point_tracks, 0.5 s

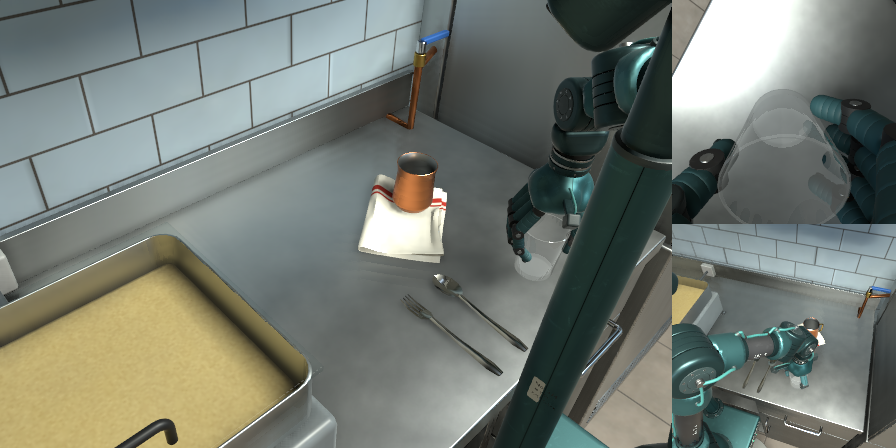R 334 28 961, -4 77 64, -99 -13 9, 62, tips 0 -43 144, 35 26 146, 12 37 147, -12 37 147, -35 27 146. Camera 697, 4 -77 -64
0: (562.2, 179.8, 0.884)
1: (566.7, 243.5, 0.957)
2: (515.3, 236.9, 0.964)
3: (0.000, -0.043, 0.144)
4: (0.035, 0.026, 0.146)
5: (0.012, 0.037, 0.147)
6: (-0.012, 0.037, 0.147)
7: (-0.035, 0.027, 0.146)

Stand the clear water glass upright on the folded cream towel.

0: (567.6, 164.1, 0.866)
1: (567.1, 229.6, 0.940)
2: (524.0, 224.2, 0.946)
3: (0.000, -0.029, 0.143)
5: (0.012, 0.025, 0.146)
6: (-0.012, 0.026, 0.146)
